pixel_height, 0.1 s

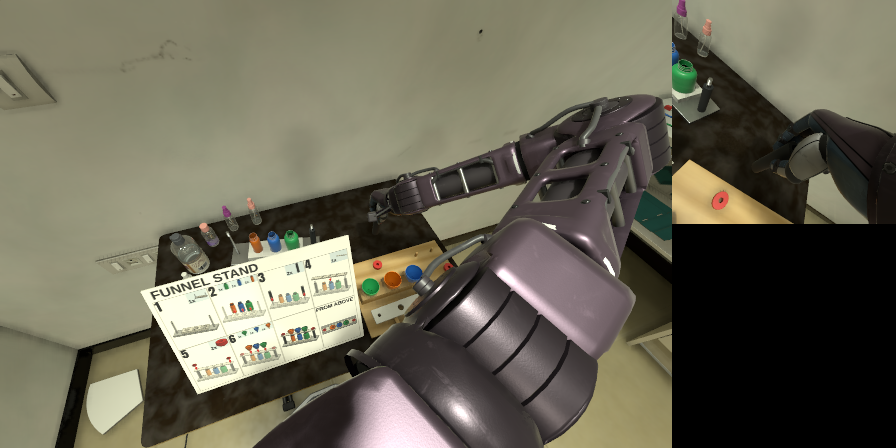R 109 546 441, 1 100 0, -28 0 96, 10, tips 12 27 104, 20 49 105, 6 50 105, -8 36 47, -18 35 43. Base. Head -42 52. Camera 744, 0 79 61, 100 0 0

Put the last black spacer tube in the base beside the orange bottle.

R354212213500491501490t503519492i498489496m499489495r500499501l500500500 B500500500 E500500
